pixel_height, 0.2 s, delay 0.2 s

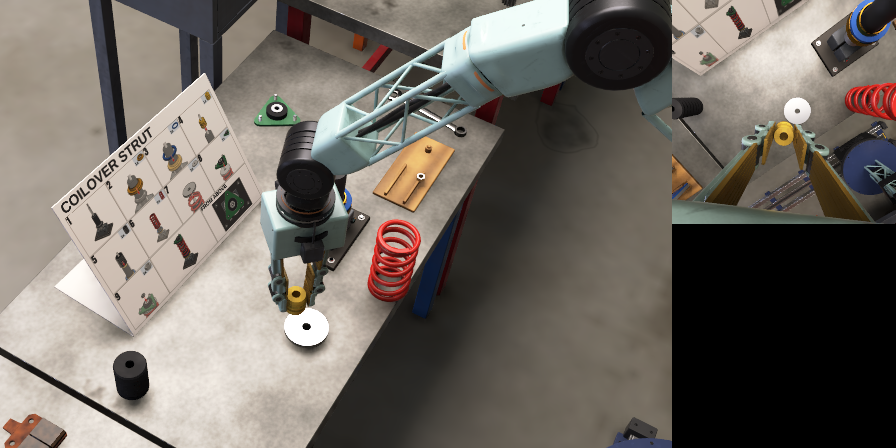R 52 1346 943, 0 100 0, 95 0 31, 36. Camera 1520, 7 77 63, 100 -9 0

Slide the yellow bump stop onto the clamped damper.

R306242246500500500487
